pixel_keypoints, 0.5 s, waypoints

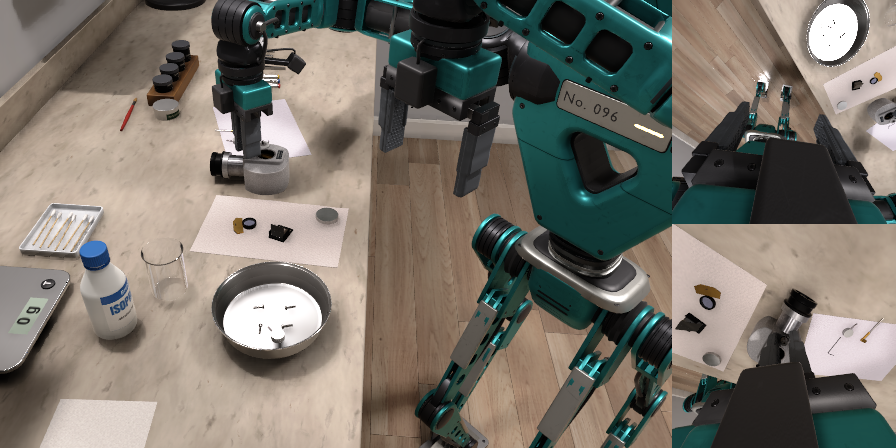R -146 -129 987, -3 78 63, -58 -53 62, 18. L 95 -68 620, -3 77 63, -66 -49 57, 94. Camera 595, 3 -77 -63

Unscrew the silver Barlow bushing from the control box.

R406282499405390498417375501 L607236500
